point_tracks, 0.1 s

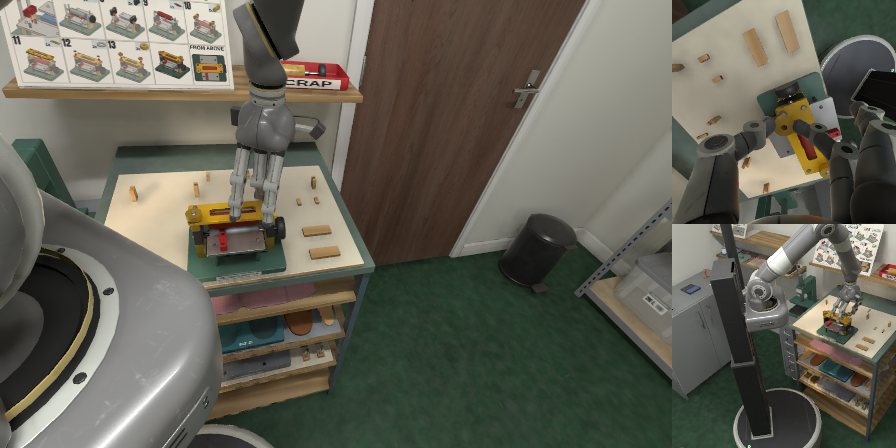R -139 -79 667, -13 74 66, -16 64 -75, 22, tips 0 -23 175, 30 95 176, 0 22 177, -30 98 175. Base. Camera 1374, 13 -74 -66
0: (266.7, 129.8, 0.588)
1: (270.0, 178.9, 0.683)
2: (263.6, 190.3, 0.651)
3: (0.000, -0.023, 0.175)
4: (0.030, 0.095, 0.176)
5: (0.000, 0.022, 0.177)
6: (-0.030, 0.098, 0.175)
base: (0.000, 0.000, 0.000)

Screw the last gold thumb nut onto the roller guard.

0: (266.8, 130.8, 0.589)
1: (268.9, 181.6, 0.679)
2: (264.8, 188.9, 0.658)
3: (0.000, -0.010, 0.171)
4: (0.030, 0.096, 0.176)
5: (0.000, 0.001, 0.169)
6: (-0.030, 0.099, 0.175)
